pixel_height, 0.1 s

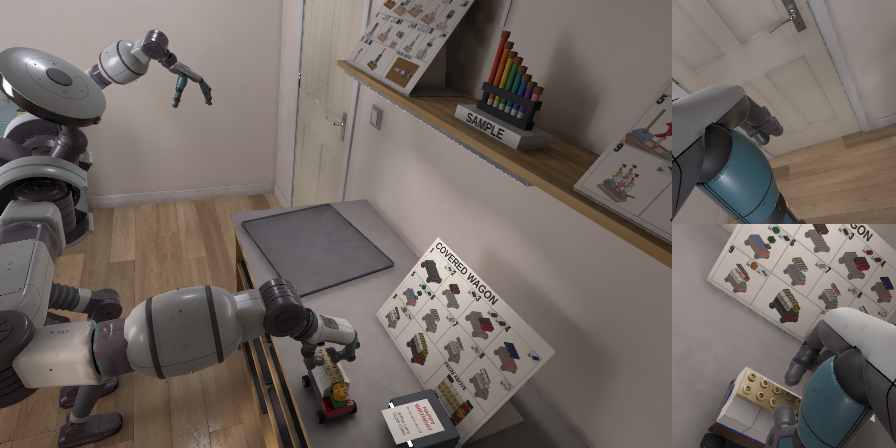R 73 754 604, 6 100 -2, 94 -5 33, 13, tips 24 35 134, 26 81 135, 9 54 92. L -548 537 1705, 0 100 0, -78 0 -62, 119, tips 21 14 152, 30 -130 154, 6 -130 154. Camera 866, 6 53 84, 99 -11 0

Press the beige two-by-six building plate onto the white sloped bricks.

R330357130500500500502t500498500i500502500m500500500 L191101329
